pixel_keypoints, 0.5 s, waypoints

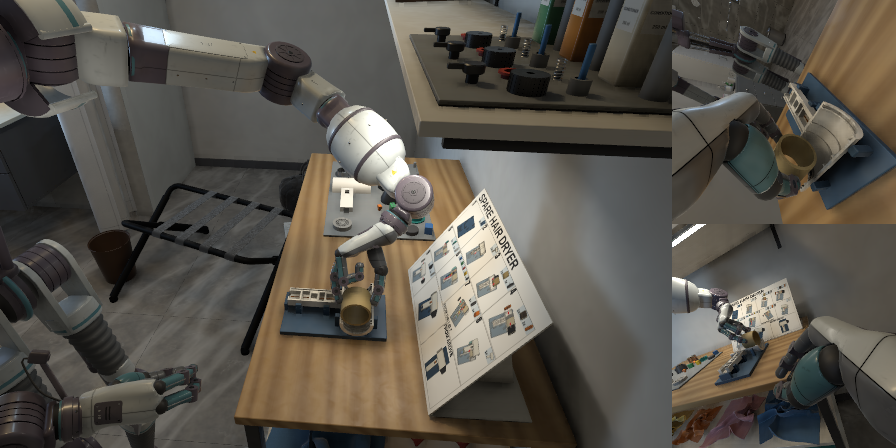R -283 279 765, 39 -1 92, 92 -2 -39, 6, tips 22 45 153, 30 71 155, 6 71 154. L 45 160 908, -5 100 -3, 100 5 -6, 36, tips 22 -19 153, 22 -96 155, 9 -55 79. Base. Camera 728, 2 -83 -56

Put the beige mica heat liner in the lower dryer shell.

R293761500341721502354724499t500501499i500500500m500500500 L523523517530604514512602512t501490499i501509499m500500500 B500500500
